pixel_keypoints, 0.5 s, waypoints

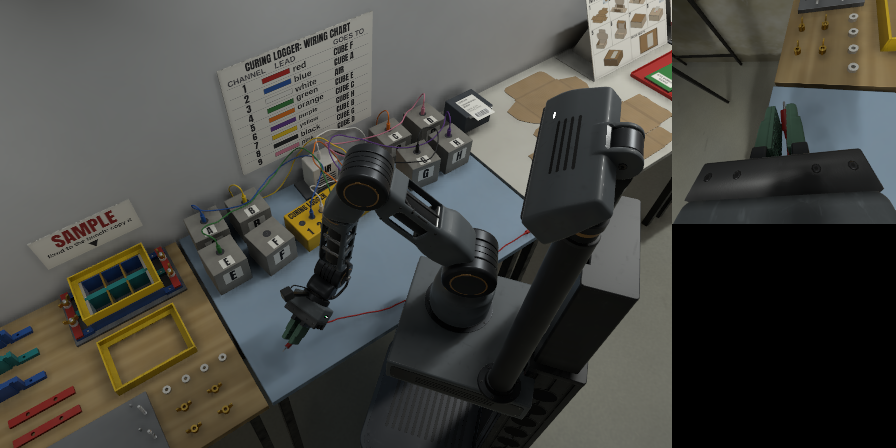R -104 268 1242, -52 85 1, -75 -46 47, 10. Base. Camera 1242, -4 -62 -78

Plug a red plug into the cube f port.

R474564494473636520465633511 B500500500
